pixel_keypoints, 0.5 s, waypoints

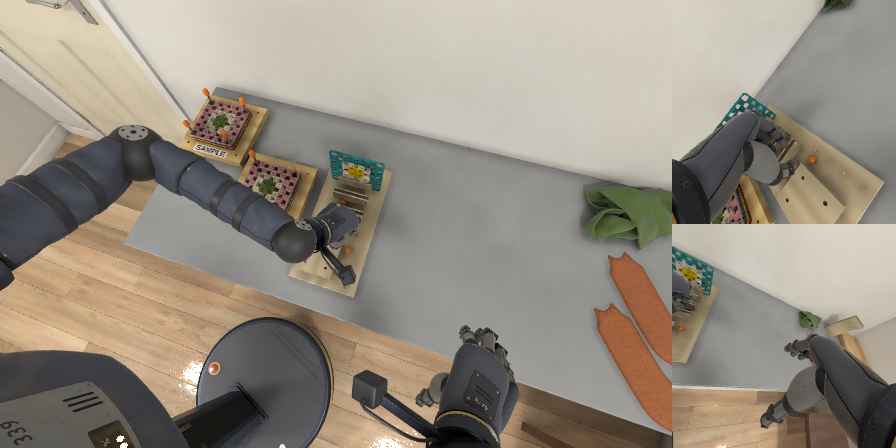R 159 203 436, 5 35 93, 67 -71 23, 96, tips 15 -12 123, 21 106 124, 4 106 125, -13 107 122, -28 104 102. L 21 32 709, 5 35 94, -67 71 -23, 12, tips 15 -28 124, 15 -66 125, 6 -43 74, -10 -40 66, -22 -39 60. Base. Camera 794, -5 -35 -93

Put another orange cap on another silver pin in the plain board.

R641722500 L511508573509537563515527560t500500500i500501500m500500500r500500500l500500500 B500500500
